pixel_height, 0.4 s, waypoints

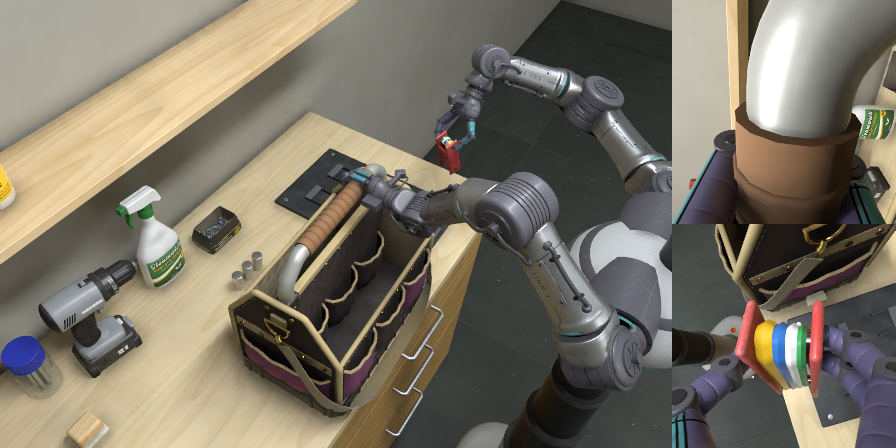R 234 757 912, -39 82 -41, -66 6 74, 31, tips 0 -20 95, 8 22 96, -8 21 96. L 20 732 782, -77 8 63, 7 100 -5, 0, tips 0 -6 87, 8 10 89, -8 10 88. Camera 1104, 0 74 67, 100 -1 0

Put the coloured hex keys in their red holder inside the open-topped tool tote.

R451139354506490504485t500533481i500468484m500469485 L349171373499503498500t500486489i500511491m500510492
